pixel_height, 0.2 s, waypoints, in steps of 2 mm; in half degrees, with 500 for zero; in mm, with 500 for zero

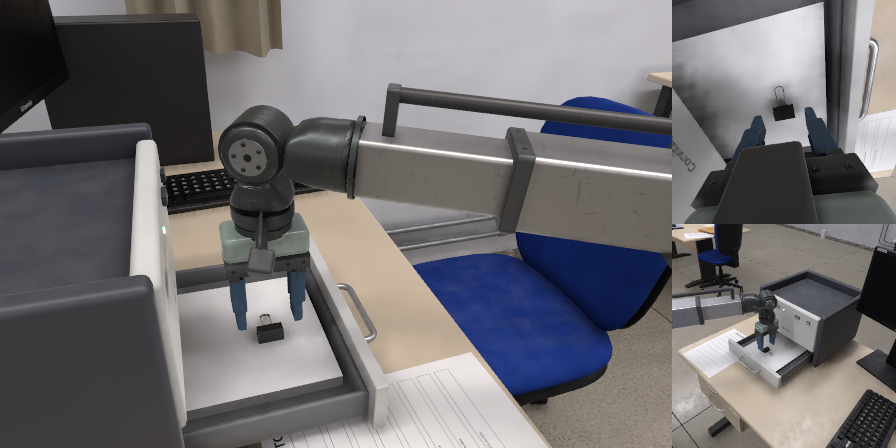R -75 411 495, 0 100 0, 96 0 28, 58. Camera 1231, 1 50 87, 100 -2 0

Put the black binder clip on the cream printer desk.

R268324398500500500500
